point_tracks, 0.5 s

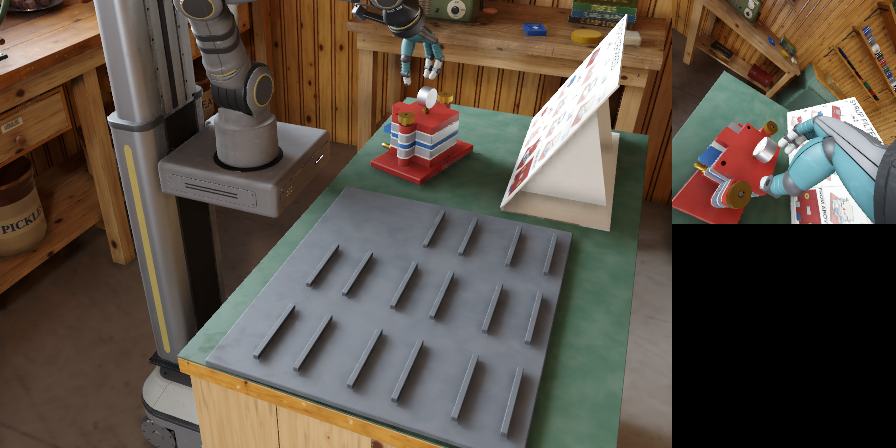R 158 -283 1272, 0 84 55, 77 -35 54, 44, tips 13 11 105, 17 68 106, 3 67 105. Base. Camera 657, -1 -84 -55
0: (422.0, 11.4, 1.206)
1: (405.6, 78.9, 1.254)
2: (429.3, 71.1, 1.289)
3: (0.013, 0.011, 0.105)
4: (0.017, 0.068, 0.106)
5: (0.003, 0.067, 0.105)
base: (0.000, 0.000, 0.000)

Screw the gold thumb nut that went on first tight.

0: (438.5, 4.8, 1.242)
1: (428.3, 72.1, 1.284)
2: (439.2, 61.6, 1.332)
5: (0.003, 0.068, 0.105)
